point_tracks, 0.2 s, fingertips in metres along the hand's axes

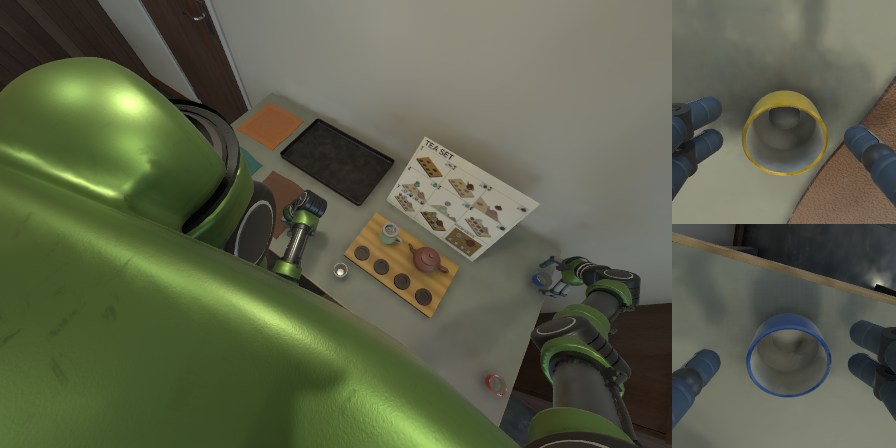R 761 198 841, 0 42 91, -28 87 -40, 83, tips 0 -51 145, 12 49 147, -12 49 147. L -143 17 928, 0 42 91, -96 -25 12, 79, tips 0 48 145, 12 -47 147, -12 -47 147. Base. Head 37 65. Camera 892, 0 -42 -91
0: (575.5, 269.6, 0.732)
1: (543.0, 264.0, 0.862)
2: (545.5, 291.4, 0.820)
3 thumb: (0.000, -0.051, 0.145)
4 index: (0.012, 0.049, 0.147)
5 middle: (-0.012, 0.049, 0.147)
10: (294.5, 213.5, 0.819)
11: (287.8, 224.0, 0.934)
12: (310.9, 230.3, 0.922)
13 thumb: (0.000, 0.048, 0.145)
14 index: (0.012, -0.047, 0.147)
15 middle: (-0.012, -0.047, 0.147)
base: (0.000, 0.000, 0.000)
head: (0.651, 1.140)

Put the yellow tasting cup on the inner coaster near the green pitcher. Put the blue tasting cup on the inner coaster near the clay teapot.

0: (574.1, 269.8, 0.736)
1: (542.1, 264.2, 0.866)
2: (544.5, 291.4, 0.825)
4 index: (0.012, 0.050, 0.147)
5 middle: (-0.012, 0.049, 0.146)
10: (294.6, 213.7, 0.820)
11: (287.9, 224.2, 0.935)
12: (311.0, 230.5, 0.924)
